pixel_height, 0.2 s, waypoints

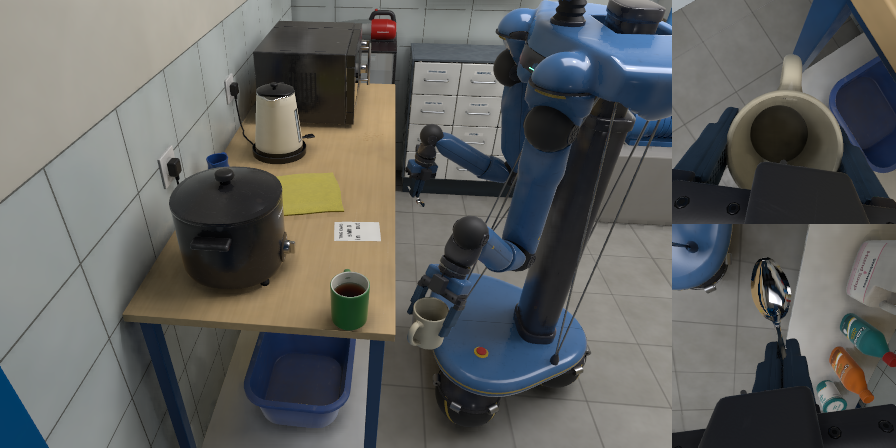R 279 908 1488, -15 99 1, -96 -14 -25, 6. L 212 826 795, -36 88 -31, -66 -1 75, 82. Camera 1379, 0 57 82, 100 0 0

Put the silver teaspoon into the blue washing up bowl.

R414194462499500500494 L427321545500500500490
